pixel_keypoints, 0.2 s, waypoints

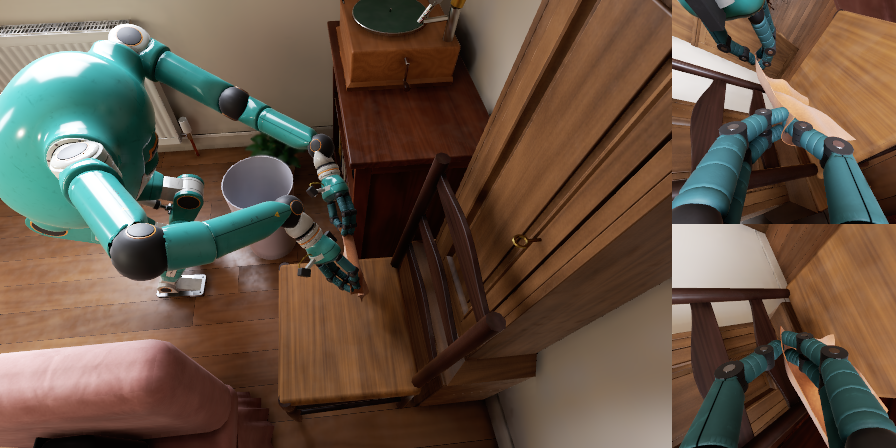R 38 142 883, 61 72 32, -62 17 77, 0, tips 0 -9 147, 12 4 147, -12 7 148. L 27 16 981, 29 95 -10, -52 24 82, 0, tips 0 7 146, 12 -3 146, -12 -4 148. Camera 1502, 0 -55 -84

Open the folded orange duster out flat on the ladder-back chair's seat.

R485537506519589503513590503t500528484i500480489m500476487 L497445502507511507513507500t500474485i500518490m500523487
